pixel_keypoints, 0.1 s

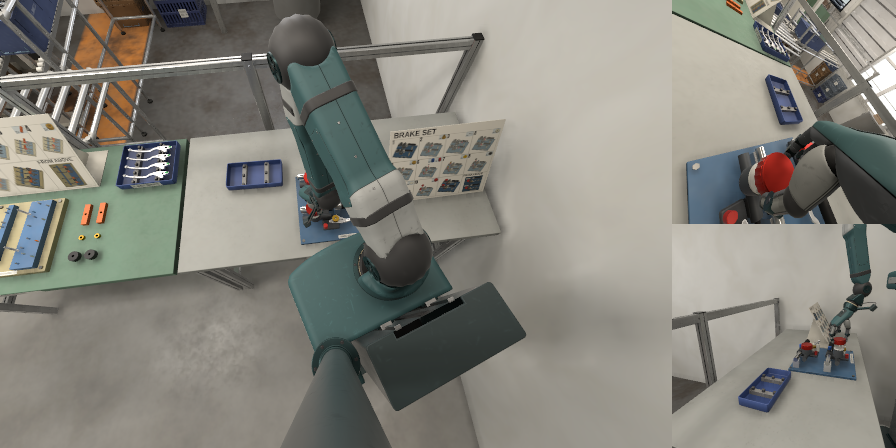R -78 -60 931, 14 39 91, -64 -66 38, 33, tips 15 14 124, 15 79 125, 6 45 63. Base. Head -25 68. Camera 1002, 0 -37 -93

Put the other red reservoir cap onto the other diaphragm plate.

R469451513480481515474471508t501513499i501486498m500500500 B500500500
